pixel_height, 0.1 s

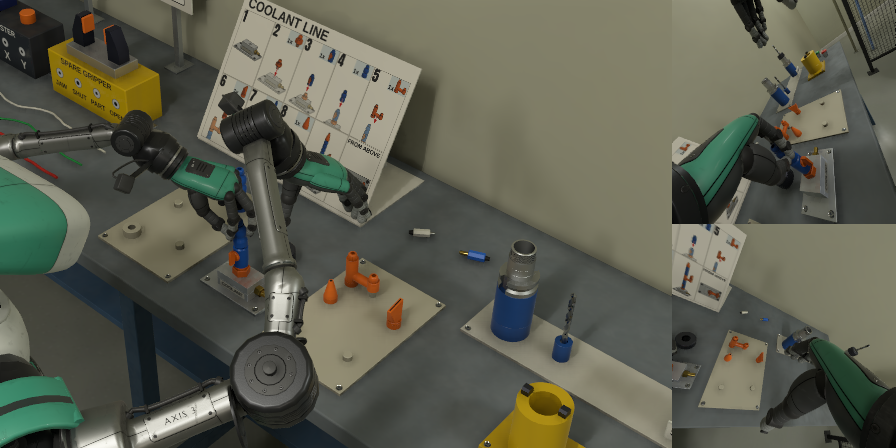R 1 972 1247, 0 100 0, 86 0 50, 96, tips 15 -12 123, 21 106 124, 4 106 125, -13 107 122, -28 104 102. L -134 1126 1405, 31 95 -5, -92 32 25, 3, tips 13 -41 121, 23 -46 122, 4 -71 130, -10 -43 56, -22 -42 51. Camera 1249, 2 62 79, 100 -3 0

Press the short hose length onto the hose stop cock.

R315218277 L231232121500500500497t504489495i500496501m501527489r500500500l500500501
